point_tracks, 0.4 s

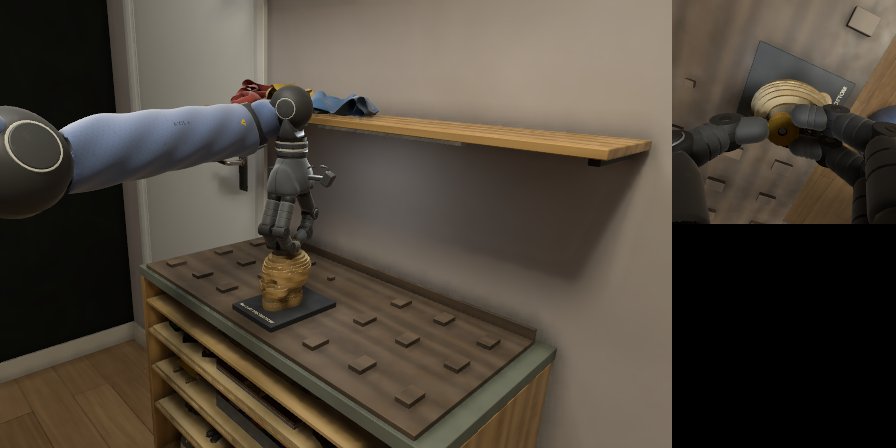R -85 45 926, -2 96 29, -44 25 -86, 17, tips 0 -24 158, 15 15 159, -15 16 159. Base. Camera 441, 4 -96 -28
0: (291.0, 185.5, 0.892)
1: (296.3, 243.4, 0.942)
2: (286.3, 249.0, 0.910)
3: (0.000, -0.024, 0.158)
4: (0.015, 0.015, 0.159)
5: (-0.015, 0.016, 0.159)
base: (0.000, 0.000, 0.000)

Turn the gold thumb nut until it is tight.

0: (291.7, 187.1, 0.890)
1: (294.9, 244.8, 0.941)
2: (288.7, 250.8, 0.908)
3: (0.000, -0.025, 0.158)
4: (0.015, 0.015, 0.160)
5: (-0.015, 0.016, 0.158)
